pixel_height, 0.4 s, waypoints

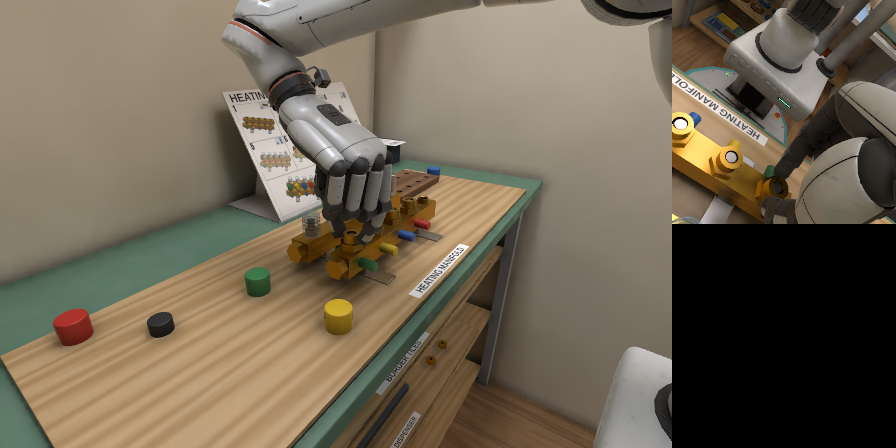R 19 227 490, 0 100 0, 80 0 -60, 10, tips 21 45 176, 22 88 178, 9 63 90, -14 60 80, -31 59 72. Base. Camera 321, -1 41 91, 100 2 0

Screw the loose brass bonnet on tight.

R351229094500422501506t500496500i500504500m500500501r500500501l500499501 B500500500
